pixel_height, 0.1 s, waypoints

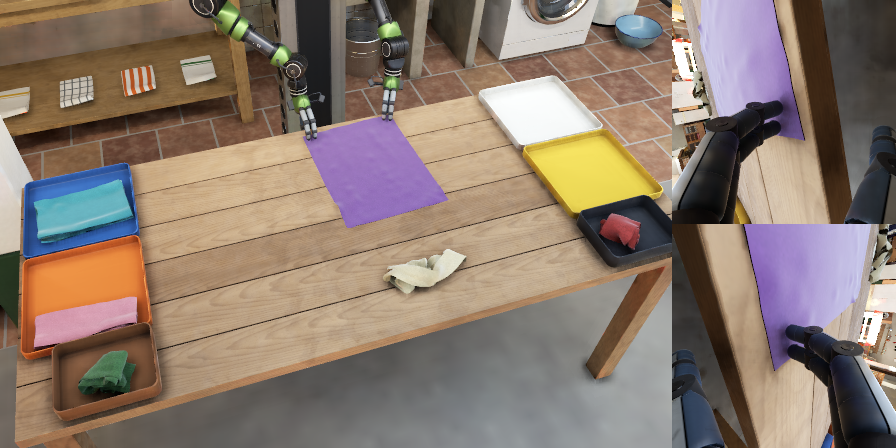R -93 1385 1655, 28 61 -74, 22 -79 -58, 90, tips 0 -97 132, 12 10 147, -12 10 147. L 175 1385 1758, -13 61 -78, 10 79 61, 89, tips 0 97 132, 12 -10 147, -12 -10 146. Base. Camera 1393, 0 74 67, 100 0 0

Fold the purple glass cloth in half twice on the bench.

R308131007500500500499t500500500i500500500m500500500 L385114006500500500499t500500500i500500500m500500500 B501500500
